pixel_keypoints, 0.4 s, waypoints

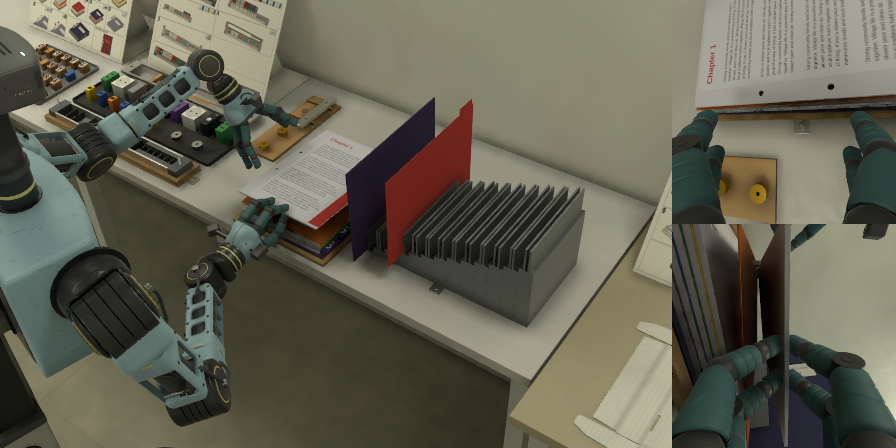R -120 -32 1737, 60 -66 45, -16 -65 -74, 0, tips 18 -7 130, 19 7 130, -19 6 130, -19 -7 130. L -145 -180 1877, 58 69 43, -58 72 -38, 112, tips 19 66 131, 19 -66 131, -19 -66 131, -19 66 131. Base. Camera 1211, -7 -74 -67

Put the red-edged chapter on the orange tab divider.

R402524493441471494438458491t500520489i500462467m500461464r500535475 L400316500415408500452347500m500500500 B500500500
